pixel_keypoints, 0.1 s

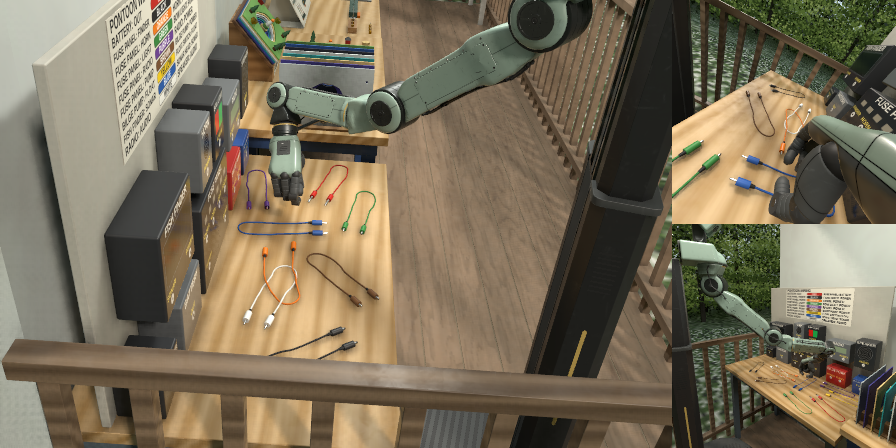R -96 -61 1719, 13 85 51, -11 53 -84, 10, tips 22 35 129, 24 77 130, 8 52 90, -14 48 79. Base. Camera 964, 6 -84 -54

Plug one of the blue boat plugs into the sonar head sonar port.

R455413506462468510463480506t500500501i500500500m500500500r500500500 B500500500
